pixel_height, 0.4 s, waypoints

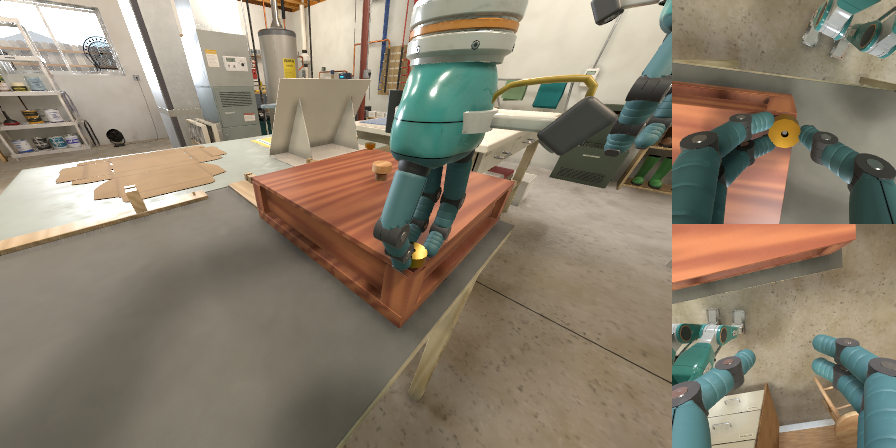R 319 47 258, 0 100 0, 83 0 55, 50, tips 0 -34 146, 12 33 147, -12 33 147. L 76 136 176, 1 100 0, -69 0 -72, 20, tips 0 21 145, 12 -17 146, -12 -15 146. Base. Head -30 32. Camera 250, 0 53 85, 100 0 0

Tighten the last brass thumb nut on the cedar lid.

R628134203500500500499t500500500i500500500m500500500 L413244115500500500511t500506500i500493500m500493500 B500500500 E501500
